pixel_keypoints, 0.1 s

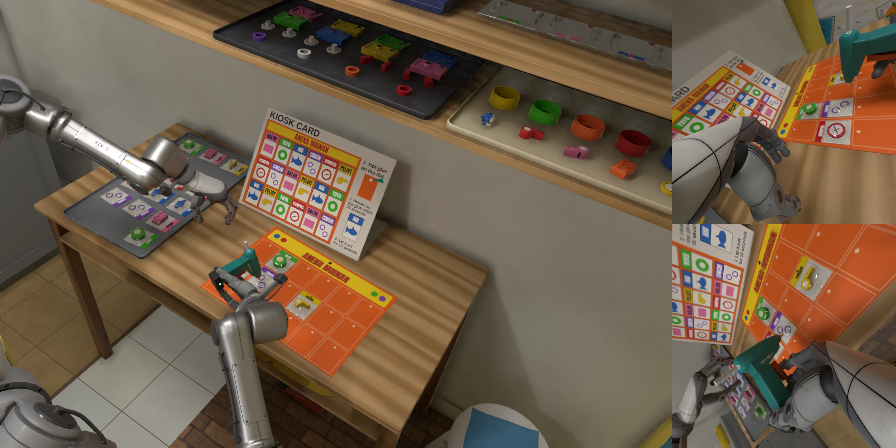R -257 121 1218, -73 -54 42, 19 44 88, 45, tips 14 25 137, 33 107 136, 9 64 129, -15 64 127. L -330 -14 1418, -9 73 68, -98 6 -19, 54, tips 13 -16 134, 26 -86 136, 7 -86 135, -11 -44 71. Base. Camera 1063, 9 -73 -68

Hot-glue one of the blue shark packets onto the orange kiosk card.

R405610510368559516377570504t508543486i501504498m497485492r503485493 L360424519352475521376476515t500500500i500499500m500500500r500500500 B500500500
